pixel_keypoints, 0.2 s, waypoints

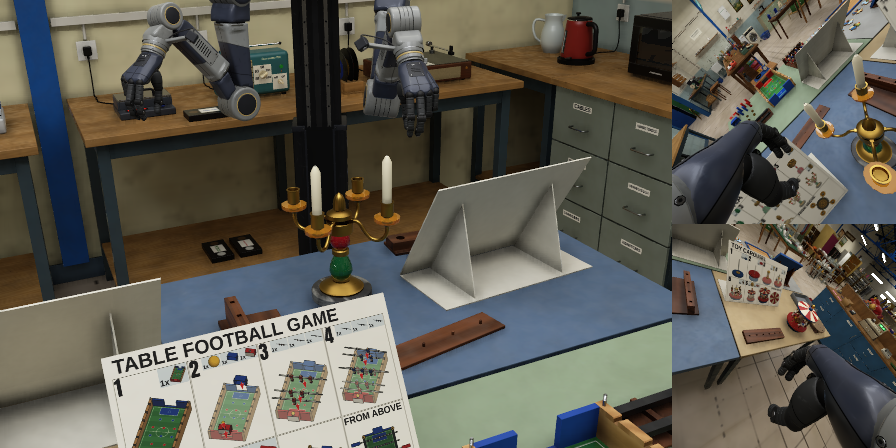R -452 -272 1821, 3 92 39, -47 35 -81, 44, tips 15 17 124, 24 76 125, 6 76 125, -10 41 66, -21 39 60. L 161 -209 1626, 3 92 38, -19 -37 91, 37, tips 14 -21 124, 24 -73 125, 7 -73 125, -10 -40 66, -22 -39 59. Base. Camera 811, -3 -92 -39

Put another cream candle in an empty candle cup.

R307257500321328498306336501t499500500i500500500r500500499l500500500 L583273529578348526584357531t500500500r500500499l500500500 B500500500
